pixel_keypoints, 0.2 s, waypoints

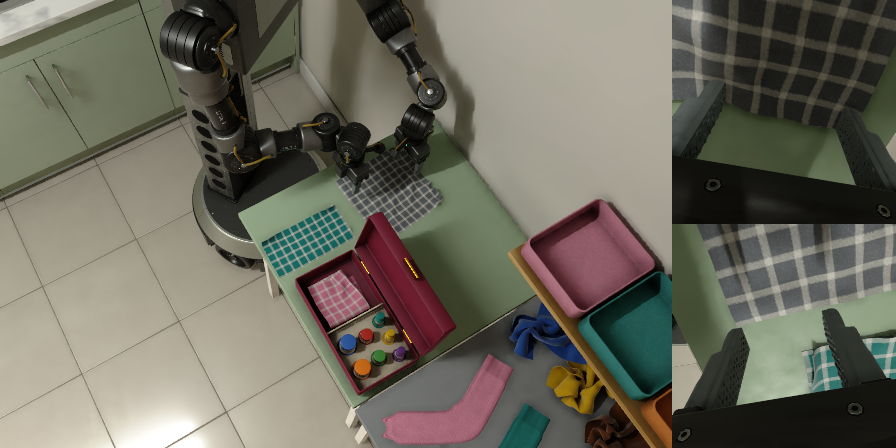R 37 -121 1902, -5 46 88, 58 74 -36, 56. L 215 -196 1970, -3 41 91, -55 -77 32, 84. Base. Camera 1753, 3 -40 -91

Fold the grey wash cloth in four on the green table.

R513402504503421504517449504 L575363500561378499579411501 B500500500
